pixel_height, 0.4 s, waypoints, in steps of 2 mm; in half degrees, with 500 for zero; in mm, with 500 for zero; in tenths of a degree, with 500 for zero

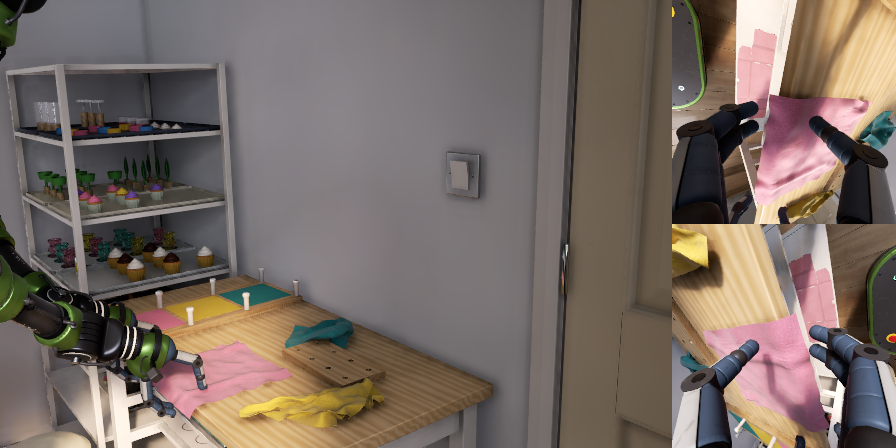R -305 582 1171, 42 86 27, -81 49 -32, 55, tips 0 -37 145, 12 36 147, -12 36 147. L -423 581 1326, 40 87 29, 63 -50 60, 56, tips 0 37 145, 12 -36 146, -12 -36 146. Base. Camera 1383, -1 21 98, 100 3 0

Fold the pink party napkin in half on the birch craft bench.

R183399395500500501499t500501500i500500501m500500500 L145367394500499500501t500500500i500500500m500499500 B500500500
